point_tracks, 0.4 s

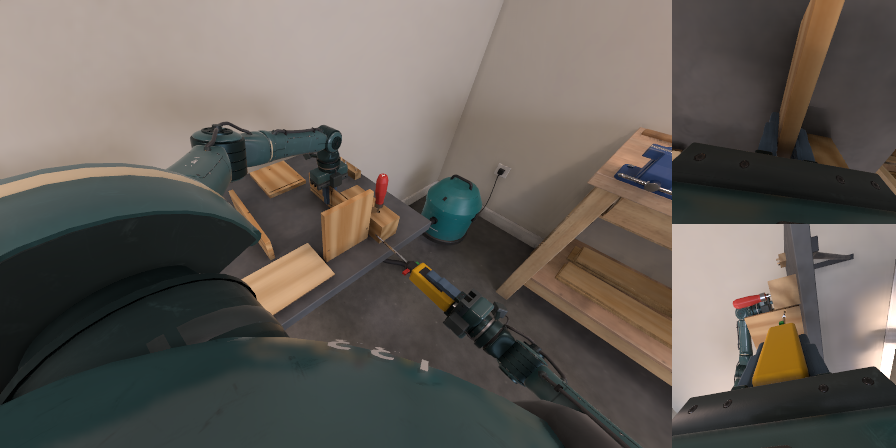R 220 137 559, -59 -58 56, 0 69 72, 42. L -20 -83 791, 1 70 72, 80 -43 41, 15. Base. Head 43 46. Camera 545, 0 -70 -72
0: (475.9, 322.8, 0.492)
1: (432.6, 274.2, 0.537)
2: (425.1, 287.9, 0.581)
10: (327.9, 166.6, 0.705)
11: (333.2, 195.9, 0.798)
12: (324.7, 200.0, 0.783)
base: (0.000, 0.000, 0.000)
head: (0.750, 0.800)

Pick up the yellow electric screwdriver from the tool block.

0: (474.3, 322.3, 0.494)
1: (430.7, 275.0, 0.542)
2: (424.5, 286.5, 0.579)
10: (328.5, 167.3, 0.705)
11: (331.9, 197.3, 0.795)
12: (326.9, 199.7, 0.787)
